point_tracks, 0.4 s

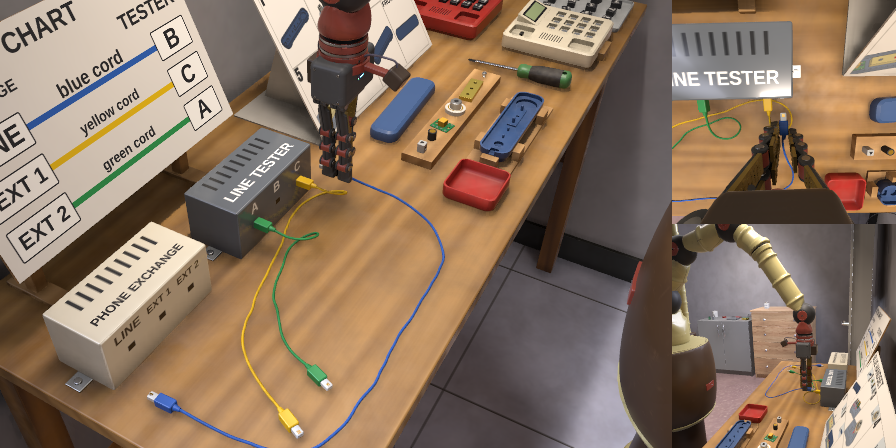R 8 -89 1070, -1 75 66, 48 -58 66, 13. Camera 716, 1 -75 -66
0: (341.7, 90.0, 0.991)
1: (335.0, 167.7, 1.059)
2: (345.7, 155.9, 1.081)

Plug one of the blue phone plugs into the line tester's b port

0: (308.0, 120.5, 0.952)
1: (306.0, 196.7, 1.024)
2: (313.3, 188.9, 1.037)
